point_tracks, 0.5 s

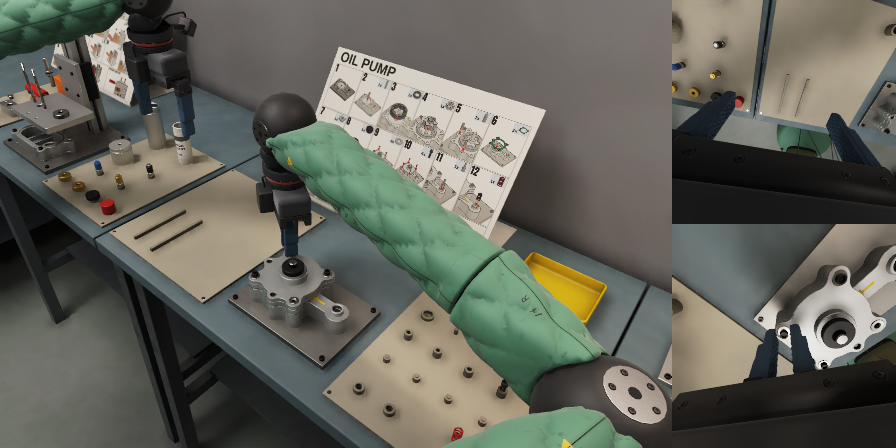R -75 31 831, -3 80 60, 28 58 -76, 16. L -293 -184 891, -3 79 61, 77 41 -49, 110. Base. Camera 1388, 3 -79 -61
0: (286.1, 179.2, 0.758)
1: (286.1, 235.8, 0.844)
2: (290.8, 249.6, 0.817)
10: (152.6, 46.8, 0.818)
11: (188.9, 128.4, 0.859)
12: (143.2, 105.2, 0.923)
base: (0.000, 0.000, 0.000)

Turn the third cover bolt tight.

0: (286.4, 179.3, 0.757)
1: (280.4, 238.0, 0.839)
2: (297.4, 247.0, 0.822)
10: (152.5, 46.7, 0.818)
11: (188.8, 128.4, 0.859)
12: (143.1, 105.2, 0.923)
